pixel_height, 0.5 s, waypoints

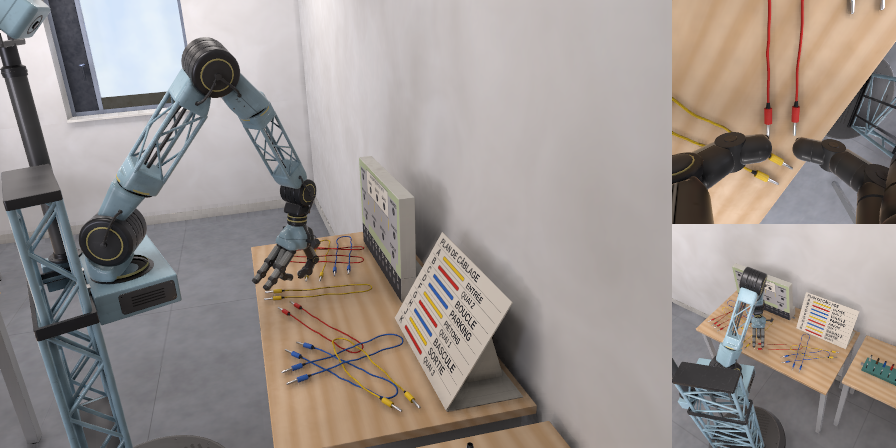R -182 771 1513, -13 99 -10, -76 -16 -63, 19, tips 0 -24 158, 30 121 160, 0 18 160, -30 121 160. Base. Camera 888, -3 37 93, 100 7 0

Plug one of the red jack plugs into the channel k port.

R296295055500500500497t500502500i500503497m500500500r500503497 B500500500
